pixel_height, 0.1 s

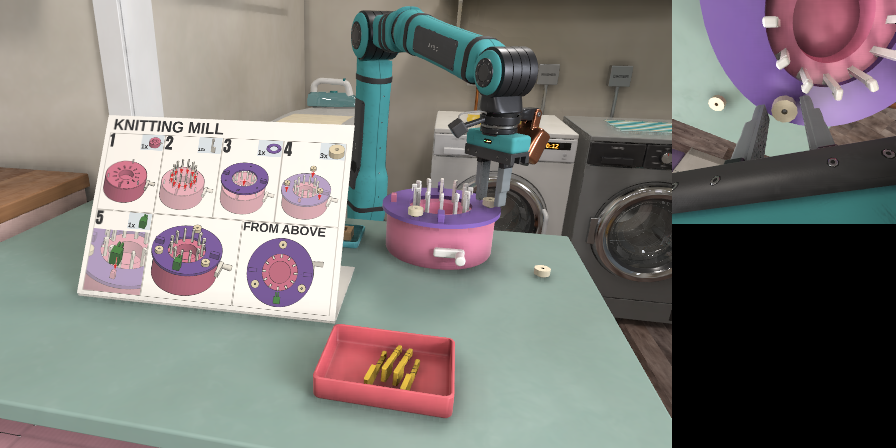R 292 284 906, 0 100 0, -51 0 86, 35. Camera 399, 0 35 94, 100 -1 0

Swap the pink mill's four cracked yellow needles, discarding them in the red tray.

R489196115500500500500
